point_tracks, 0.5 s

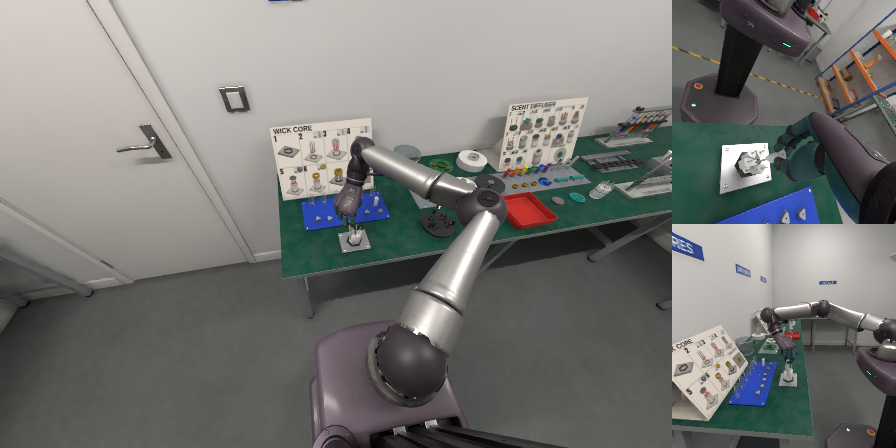R 53 -9 780, 2 59 81, -39 75 -53, 5, tips 15 36 124, 24 56 125, 6 56 124, -10 41 61, -22 40 56. Base. Head -9 52. Camera 1518, 0 -62 -79
0: (352.0, 196.7, 0.683)
1: (351.7, 217.8, 0.787)
2: (349.1, 223.1, 0.774)
3: (0.015, 0.036, 0.124)
4: (0.024, 0.056, 0.125)
5: (0.006, 0.056, 0.124)
6: (-0.010, 0.041, 0.061)
7: (-0.022, 0.040, 0.056)
base: (0.000, 0.000, 0.000)
head: (-0.150, 0.901)

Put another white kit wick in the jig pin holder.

0: (351.8, 199.9, 0.694)
1: (351.4, 220.8, 0.796)
2: (349.3, 225.1, 0.786)
3: (0.016, 0.041, 0.123)
4: (0.024, 0.053, 0.125)
5: (0.006, 0.055, 0.124)
7: (-0.021, 0.040, 0.056)
